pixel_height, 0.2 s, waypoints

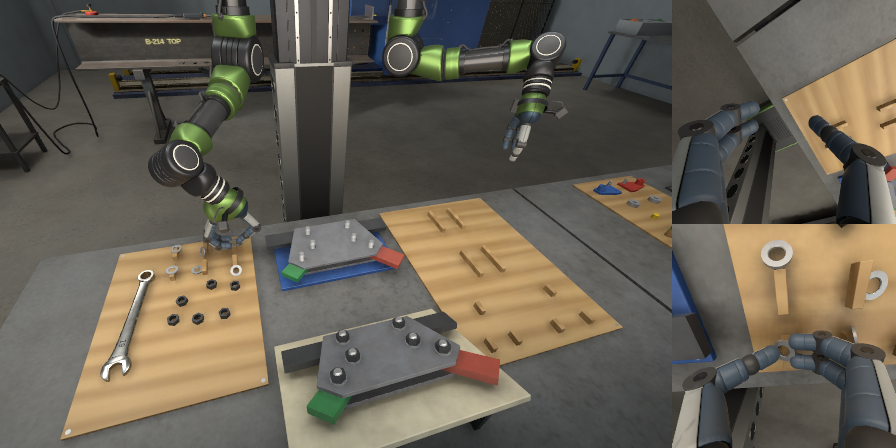R -222 525 553, 1 100 0, -96 0 -29, 9, tips 0 -13 129, 12 13 130, -12 13 130. L 491 373 790, 0 100 1, -31 1 -95, 55, tips 0 37 146, 12 -35 146, -12 -36 146. Base. Camera 537, 2 63 77, 100 -4 0

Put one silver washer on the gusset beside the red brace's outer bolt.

R234243012500500500491t500507496i500494497m500494497 L511150164500500500501i500500500m500500500 B500500500
